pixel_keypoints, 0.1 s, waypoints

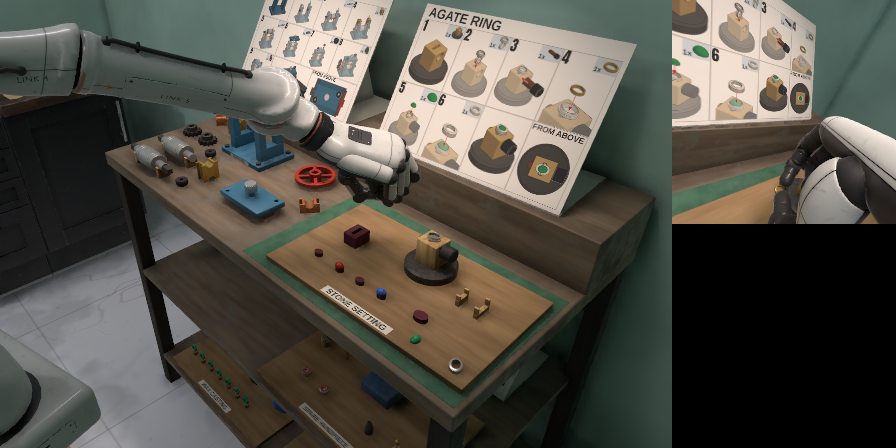R 92 -45 1028, 23 68 70, 97 -12 -21, 0, tips 25 50 154, 27 79 157, 9 63 92, -14 59 82, -31 59 74. Camera 641, 0 -83 -55

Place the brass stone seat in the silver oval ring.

R556390468563474464575467468t501504498i500497499m500499500r500500500l501499500
